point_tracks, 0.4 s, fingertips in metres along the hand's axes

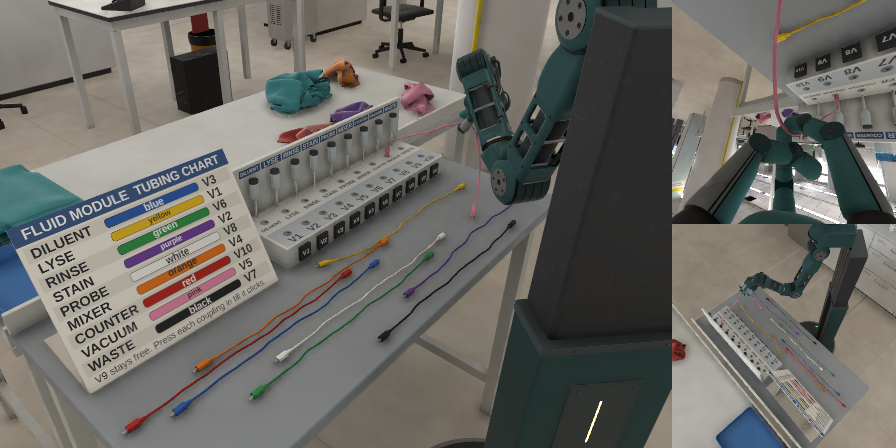R 332 -248 1379, -11 24 96, -95 -29 -3, 12, tips 0 30 106, 8 5 150, -3 2 147. Base. Camera 1625, 0 -84 -54
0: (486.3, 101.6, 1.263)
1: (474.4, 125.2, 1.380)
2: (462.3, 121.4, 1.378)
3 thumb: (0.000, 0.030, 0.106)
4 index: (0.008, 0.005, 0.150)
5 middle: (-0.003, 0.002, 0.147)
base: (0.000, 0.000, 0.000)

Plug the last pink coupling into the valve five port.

0: (486.7, 100.9, 1.265)
1: (473.0, 124.0, 1.381)
2: (465.4, 121.6, 1.381)
3 thumb: (0.000, 0.029, 0.105)
4 index: (-0.002, -0.001, 0.144)
5 middle: (0.002, -0.001, 0.144)
